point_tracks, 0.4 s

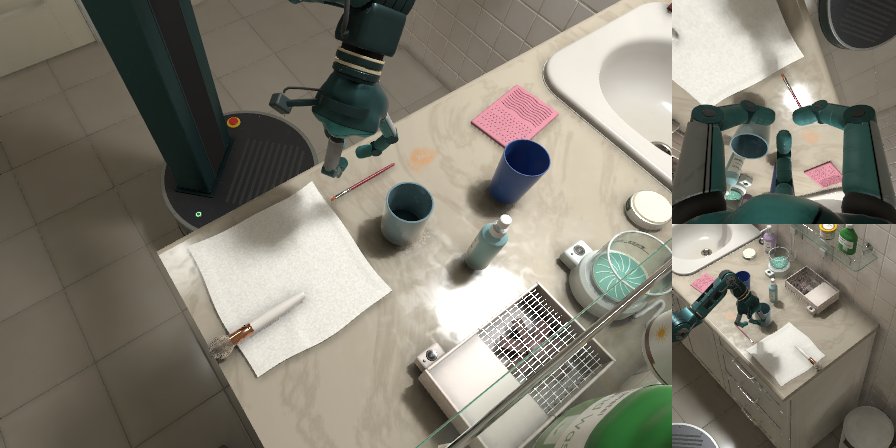R 17 -102 680, -2 47 88, 43 -79 44, 23, tips 0 -20 137, 17 10 136, -17 10 136. Camera 670, 2 -47 -88
0: (350.3, 99.0, 0.575)
1: (340.3, 166.3, 0.671)
2: (352.1, 145.5, 0.690)
3: (0.000, -0.020, 0.137)
4: (0.017, 0.010, 0.136)
5: (-0.017, 0.010, 0.136)

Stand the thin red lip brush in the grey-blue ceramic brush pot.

0: (348.9, 118.9, 0.608)
1: (339.5, 180.5, 0.704)
2: (351.0, 160.1, 0.723)
3: (0.000, -0.021, 0.137)
4: (0.017, 0.010, 0.137)
5: (-0.017, 0.010, 0.137)
